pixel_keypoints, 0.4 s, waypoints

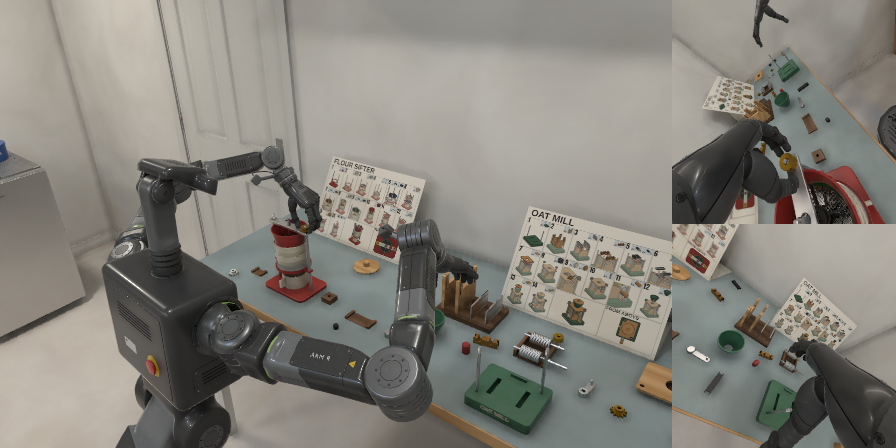R 236 159 1237, 6 89 46, 70 -37 61, 96, tips 13 -27 114, 21 122 114, 4 122 115, -13 123 111, -29 119 91. L -92 7 1639, 8 88 46, -81 -21 54, 36, tips 15 -20 124, 24 -71 126, 6 -71 126, -10 -40 63, -22 -40 57. Base. Camera 991, -6 -89 -46

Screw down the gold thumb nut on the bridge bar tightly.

R605535500588621499617587500t502498500i500500499m500500500r500500500l500500500 L464448499460503491476501509t500497500i500499500m500499500r500500503l500500502 B500500500
